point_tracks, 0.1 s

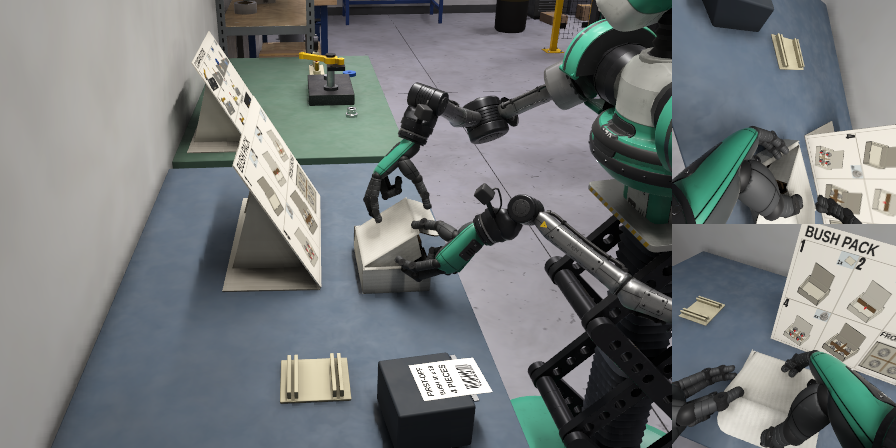R 130 -28 1313, 27 96 9, -96 26 13, 84, tips 15 -3 124, 24 96 125, 6 96 125, -10 40 66, -21 39 60. L 140 37 1246, -72 -15 68, 37 -91 20, 59, tips 15 -10 124, 23 -83 125, 7 -83 125, -10 -41 65, -21 -39 59. Base. Camera 717, -1 -89 -47
0: (384.9, 149.8, 1.303)
1: (426.5, 201.8, 1.307)
2: (375.4, 215.4, 1.320)
3: (0.015, -0.003, 0.124)
4: (0.024, 0.096, 0.125)
5: (0.006, 0.096, 0.125)
6: (-0.010, 0.040, 0.066)
7: (-0.021, 0.039, 0.060)
10: (464.4, 254.2, 1.165)
11: (416.8, 223.7, 1.254)
12: (402.4, 262.1, 1.238)
13: (0.015, -0.010, 0.124)
14: (0.023, -0.083, 0.125)
15: (0.007, -0.083, 0.125)
16: (-0.010, -0.041, 0.065)
17: (-0.021, -0.039, 0.059)
base: (0.000, 0.000, 0.000)

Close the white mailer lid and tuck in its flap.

0: (384.0, 152.0, 1.300)
1: (426.1, 203.4, 1.307)
2: (375.3, 217.7, 1.319)
10: (464.4, 254.2, 1.165)
11: (416.9, 223.9, 1.254)
12: (402.4, 262.1, 1.238)
13: (0.013, -0.010, 0.125)
15: (0.007, -0.084, 0.125)
16: (-0.010, -0.041, 0.066)
base: (0.000, 0.000, 0.001)
